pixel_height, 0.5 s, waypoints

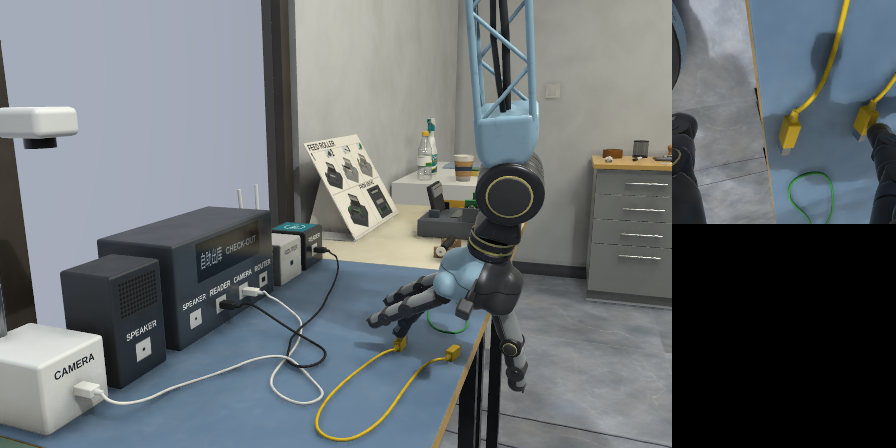R 174 367 802, -15 94 30, -86 -27 42, 152, tips 0 -93 176, 30 125 157, 0 90 179, -30 125 156. Camera 382, 0 21 98, 100 1 0

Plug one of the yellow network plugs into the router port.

R457354007500499500500t500500500i500499500m500500500r500500500
